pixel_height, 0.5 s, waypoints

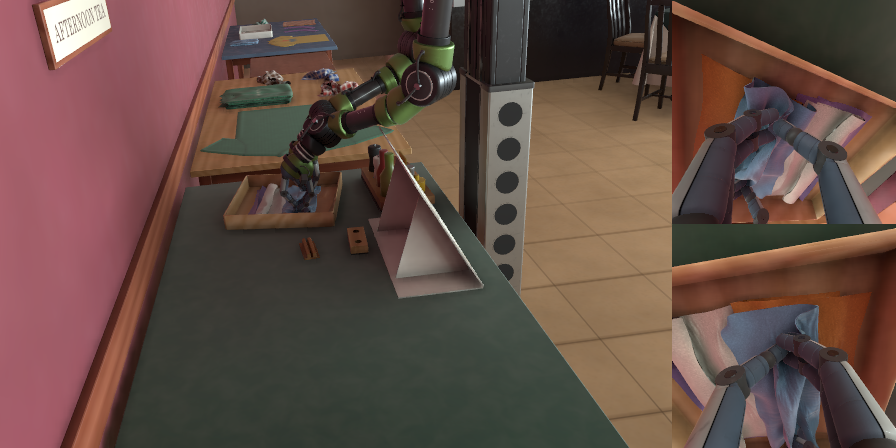R -142 717 1800, -2 100 -2, 99 2 -12, 0, tips 0 -5 146, 12 0 145, -12 5 147. L -167 698 1637, -17 98 8, -97 -15 -21, 0, tips 0 -3 143, 12 -14 147, -12 -15 144. Base. Camera 743, -3 42 90, 100 7 0

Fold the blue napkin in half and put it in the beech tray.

R305183040t500520489i500489494m500484492 L293203045t500488492i500516494m500507498
